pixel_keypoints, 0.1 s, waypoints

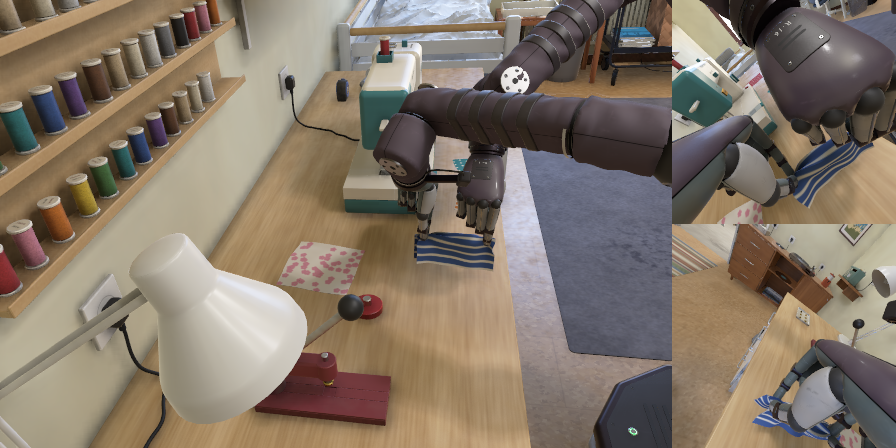R 275 25 968, 8 83 55, -31 54 -78, 0, tips 15 33 140, 16 47 142, 7 38 66, -9 36 58, -23 35 52. L 168 13 1002, 8 84 54, -31 54 -78, 0, tips 14 -34 141, 15 -47 142, 7 -38 66, -9 -36 58, -23 -35 52. Camera 674, -8 -83 -55

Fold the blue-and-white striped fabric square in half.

R655431509649518500648526499t501513496i502487494m500500500r500500500l500499500 L589424507587517495589507501t501487496i502513494m500500500r500500500l500500500
